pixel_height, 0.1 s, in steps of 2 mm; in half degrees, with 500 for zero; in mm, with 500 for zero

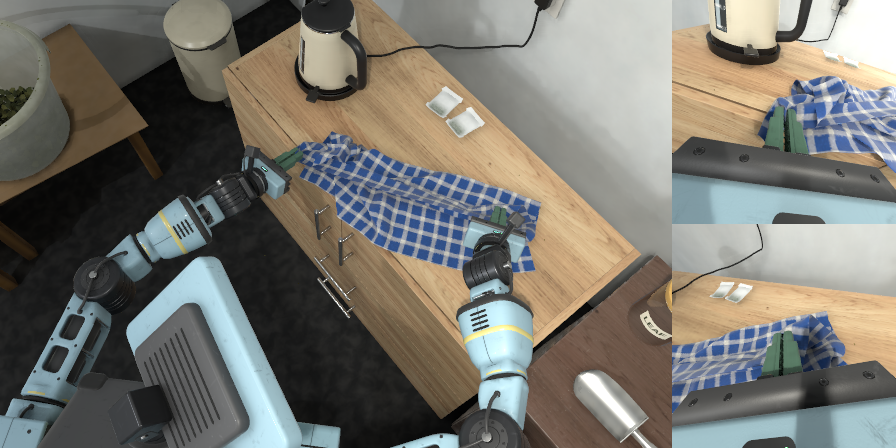R 325 1165 530, 31 50 81, 94 -1 -35, 2. L -115 1230 714, 65 31 70, 73 -1 -68, 4. Camera 1767, -2 92 40, 100 2 0

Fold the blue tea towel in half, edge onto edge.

R497212301500500500498 L294153268500499500496
